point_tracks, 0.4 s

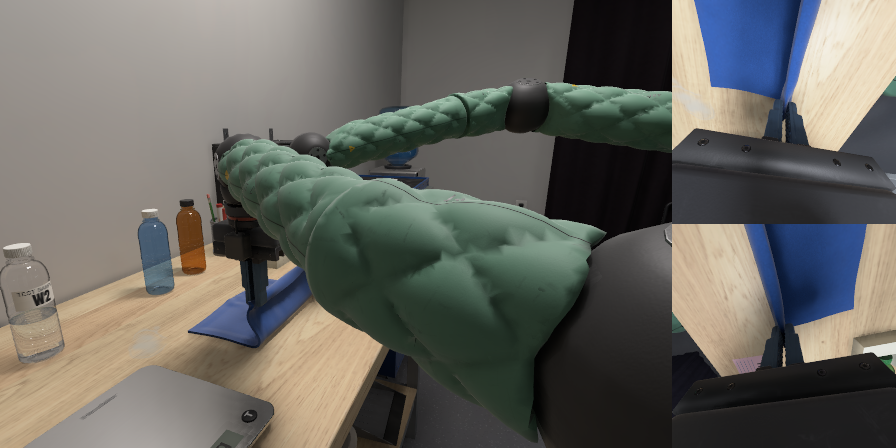R -54 68 755, -3 96 26, -93 -12 36, 6. L -127 115 577, 2 97 25, 93 7 -36, 7. Camera 336, -1 -97 -25
0: (309.6, 199.3, 0.724)
1: (314.8, 256.8, 0.751)
2: (303.6, 254.9, 0.760)
10: (249.5, 222.4, 0.547)
11: (262.5, 296.7, 0.572)
12: (248.4, 294.2, 0.582)

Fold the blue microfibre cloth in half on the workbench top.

0: (288.7, 207.6, 0.747)
1: (290.7, 262.7, 0.778)
2: (280.3, 260.0, 0.786)
10: (220.1, 232.1, 0.574)
11: (233.7, 302.8, 0.599)
12: (220.0, 300.2, 0.609)
